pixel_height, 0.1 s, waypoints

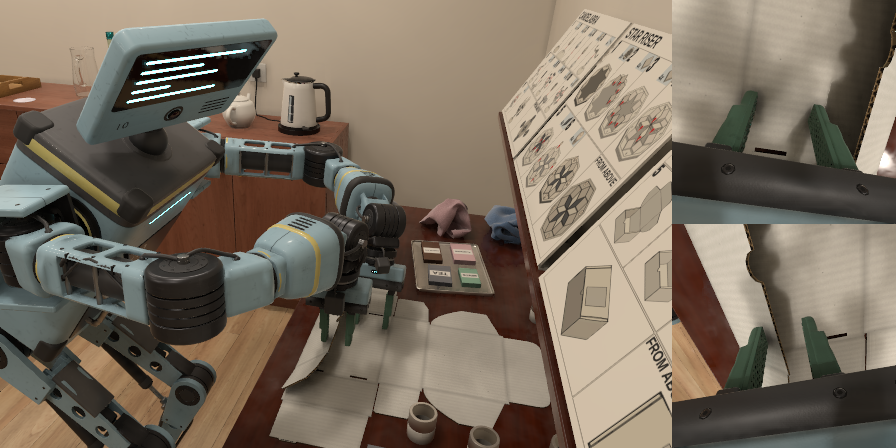R 24 614 806, -1 100 0, 97 1 -22, 34. L 96 651 910, -8 94 -32, -97 0 25, 50. Base. Camera 669, 2 43 90, 100 -4 0

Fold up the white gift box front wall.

R336338048499500499499 L370321011501500501501 B500499500
